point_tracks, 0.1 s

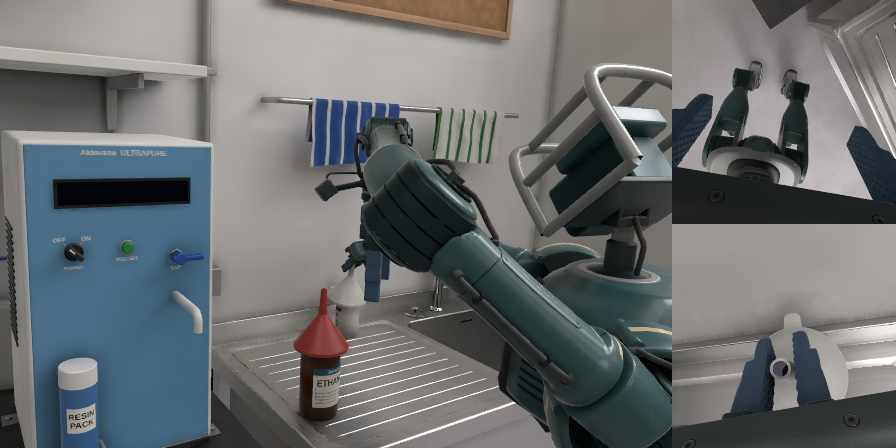R 38 122 1656, -51 50 70, 78 -8 62, 16. L 62 85 856, -5 98 18, 20 -17 97, 110. Camera 617, 5 -98 -18
0: (371.3, 245.9, 1.572)
1: (343.3, 266.5, 1.645)
2: (353.0, 265.0, 1.667)
10: (382.1, 200.1, 0.835)
11: (382.2, 269.7, 0.919)
12: (370.7, 292.8, 0.794)

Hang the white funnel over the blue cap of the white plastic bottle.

0: (371.5, 248.1, 1.573)
1: (345.7, 268.2, 1.651)
2: (351.1, 267.4, 1.664)
10: (382.1, 200.1, 0.835)
11: (382.3, 269.7, 0.919)
12: (370.8, 292.9, 0.794)
